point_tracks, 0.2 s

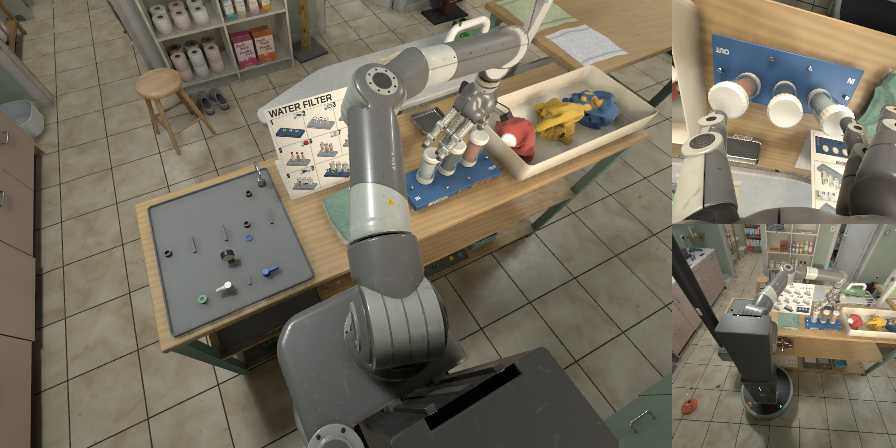R 387 -271 972, 0 50 87, -82 49 -28, 152, tips 0 -91 177, 30 123 159, 0 90 178, -30 123 158. Base. Head -26 60. Camera 895, 0 -50 -87
0: (475.7, 102.6, 0.868)
1: (480.1, 123.8, 0.996)
2: (440.2, 146.9, 0.947)
3: (0.000, -0.091, 0.177)
4: (0.030, 0.123, 0.159)
5: (0.000, 0.090, 0.178)
6: (-0.030, 0.123, 0.158)
base: (0.000, 0.000, 0.000)
head: (-0.454, 1.046)

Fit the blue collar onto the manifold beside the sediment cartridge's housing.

0: (476.0, 101.7, 0.865)
1: (480.4, 123.1, 0.993)
2: (440.4, 146.2, 0.944)
3: (0.000, -0.093, 0.176)
4: (0.030, 0.125, 0.157)
5: (0.000, 0.091, 0.178)
6: (-0.030, 0.125, 0.157)
